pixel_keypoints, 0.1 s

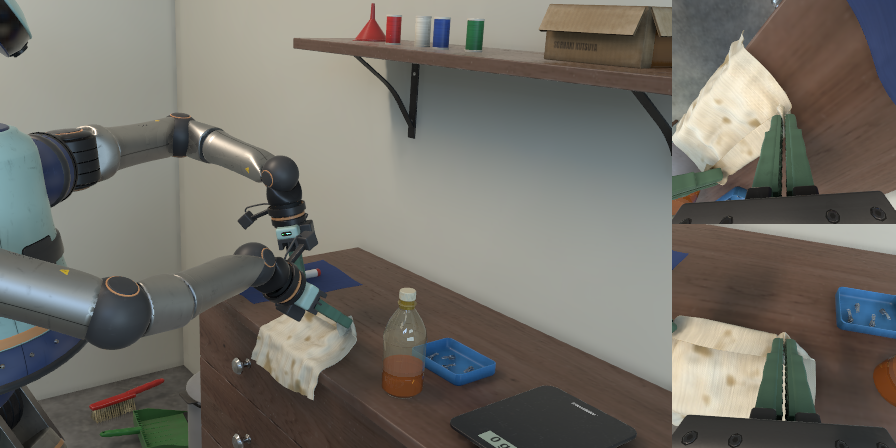R 11 165 1320, 60 45 66, 64 23 -74, 2. L -62 128 1437, 17 95 25, 11 -27 96, 3. Camera 581, 3 -96 -28

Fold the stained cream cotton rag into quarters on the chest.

R466605506506639508517646505 L461512506473597508470606504
